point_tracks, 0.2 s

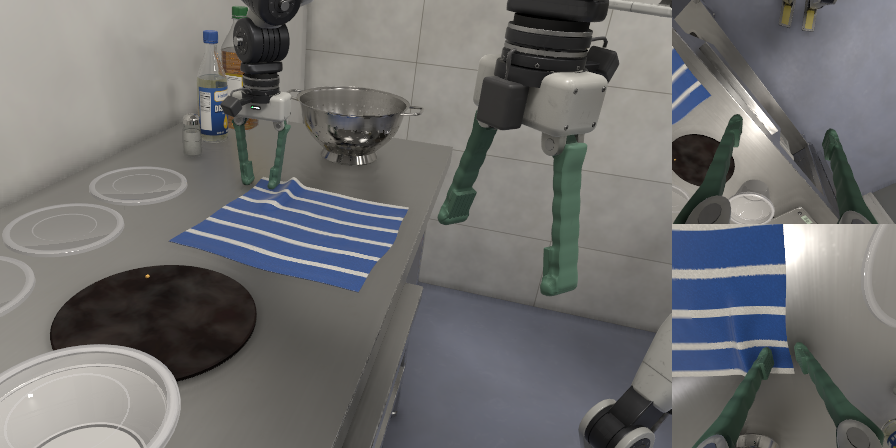R -141 -87 1063, -6 89 45, -96 -17 21, 34. L 152 18 522, -7 89 45, 47 42 -78, 124. Camera 421, 7 -89 -45
0: (260.1, 114.2, 1.009)
1: (273.6, 179.1, 1.057)
2: (246.6, 174.6, 1.069)
10: (529.0, 114.8, 0.468)
11: (561.0, 281.5, 0.466)
12: (451.6, 210.4, 0.578)

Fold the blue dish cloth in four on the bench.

0: (262.9, 115.9, 1.011)
1: (267.2, 179.2, 1.062)
2: (257.2, 177.5, 1.066)
10: (528.8, 114.3, 0.468)
11: (560.9, 281.0, 0.466)
12: (451.4, 210.2, 0.578)
